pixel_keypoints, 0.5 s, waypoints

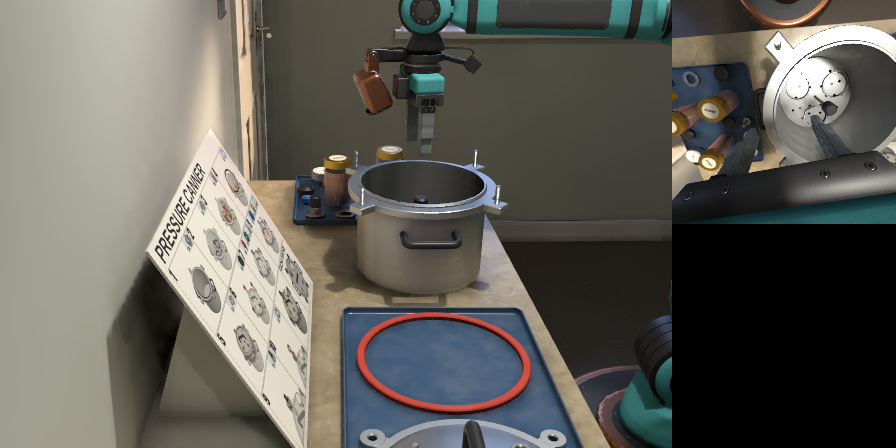R 141 -143 1278, -1 92 39, 18 39 -90, 72. Camera 1439, 0 -92 -40

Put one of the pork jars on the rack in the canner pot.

R576268602565353596581373603
